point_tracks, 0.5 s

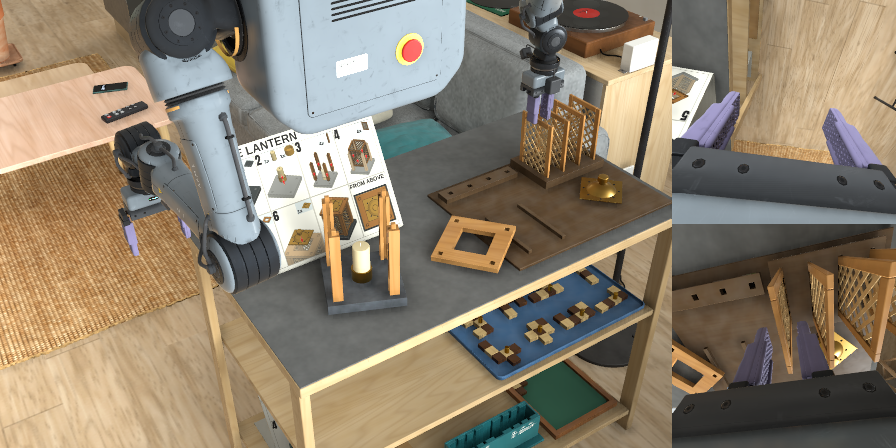R 503 -269 1970, 5 81 58, 87 -32 37, 30. L -341 28 1538, 5 81 59, -87 32 -36, 94. Base. Camera 1966, -5 -81 -59
0: (542.8, 69.8, 1.900)
1: (529.8, 117.2, 1.961)
2: (545.6, 111.8, 1.980)
10: (147.1, 185.4, 1.468)
11: (130.4, 247.0, 1.517)
12: (186.7, 227.8, 1.559)
base: (0.000, 0.000, 0.000)

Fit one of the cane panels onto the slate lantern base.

0: (541.3, 86.2, 1.925)
1: (527.0, 133.1, 1.984)
2: (545.7, 126.4, 2.006)
10: (147.0, 185.4, 1.468)
11: (130.3, 247.0, 1.517)
12: (186.6, 227.8, 1.559)
